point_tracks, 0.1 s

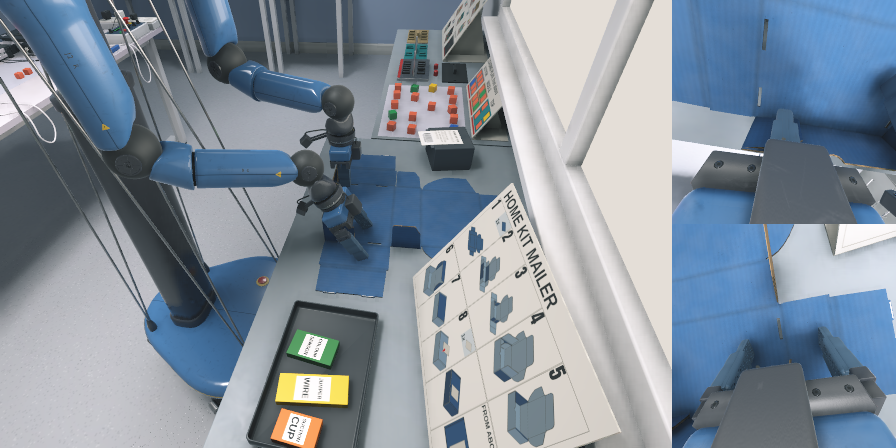R 63 34 933, 56 66 49, -15 67 -73, 94. L 25 -113 1063, 9 74 67, -16 68 -72, 0. Base. Camera 675, -4 -74 -67
0: (333.1, 202.0, 0.873)
1: (364.7, 221.3, 0.974)
2: (359.5, 255.5, 0.891)
10: (340.6, 140.9, 0.983)
11: (343.8, 182.7, 1.056)
12: (344.8, 178.2, 1.071)
base: (0.000, 0.000, 0.000)

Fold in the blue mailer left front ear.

0: (334.6, 208.3, 0.885)
1: (365.6, 226.8, 0.985)
2: (360.5, 261.1, 0.903)
10: (339.3, 142.4, 0.982)
11: (342.1, 184.2, 1.055)
12: (343.2, 179.7, 1.070)
